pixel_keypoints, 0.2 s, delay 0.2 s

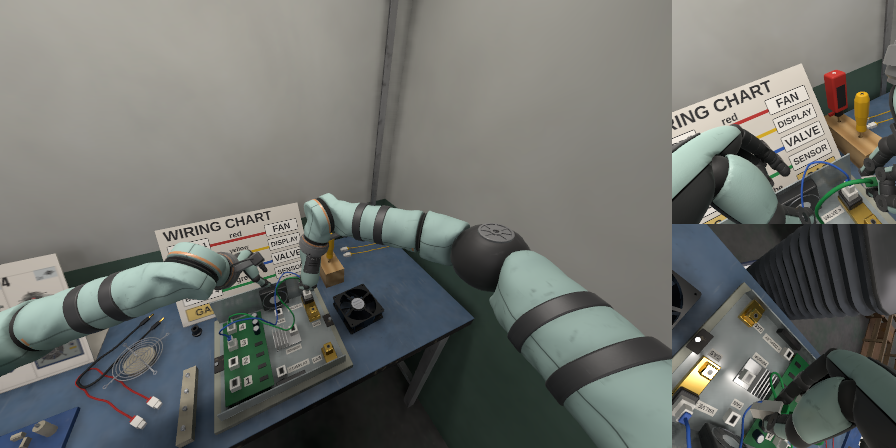R -84 142 567, -41 41 82, 1 90 -45, 0, tips 12 31 104, 13 49 105, 5 38 53. L -163 120 518, 44 61 66, 40 52 -75, 22, tips 12 -15 104, 13 -63 105, 5 -36 62. Base. Camera 644, 0 -82 -57

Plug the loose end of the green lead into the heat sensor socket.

R479574506465583508464594507t503526487i505474487m500500500 L371522434416579437413557451t500503500i500497500m500500500 B500500500
